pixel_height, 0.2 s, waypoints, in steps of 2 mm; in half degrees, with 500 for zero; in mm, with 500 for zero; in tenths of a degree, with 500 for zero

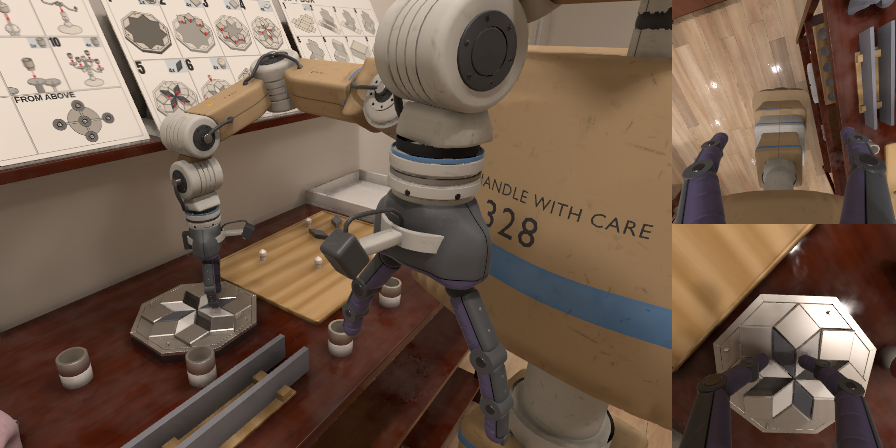R -226 465 725, 4 100 1, 16 0 -99, 33, tips 0 -25 146, 0 25 147. L 66 244 279, 0 100 0, -64 0 77, 126, tips 0 75 146, 0 -74 147. Base. Camera 1276, 0 40 92, 100 -1 0

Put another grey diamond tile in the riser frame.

R214288411500499500501t500500500i500500500 L414364516500500500500 B500500500
